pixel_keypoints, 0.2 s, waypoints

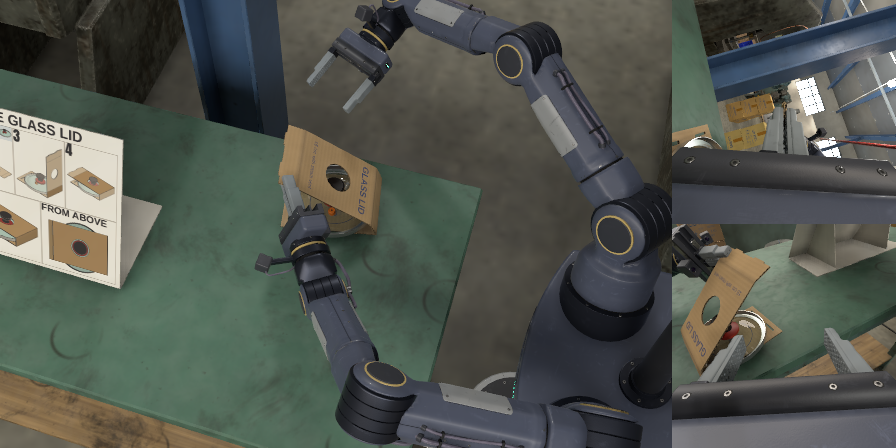R -10 -256 1661, -64 77 -3, -72 -58 38, 88. L -86 -72 1523, -29 -88 37, 34 -46 -82, 2. Camera 1394, -1 -53 -85

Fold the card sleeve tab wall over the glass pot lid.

R533233500 L469528502450439506449446504
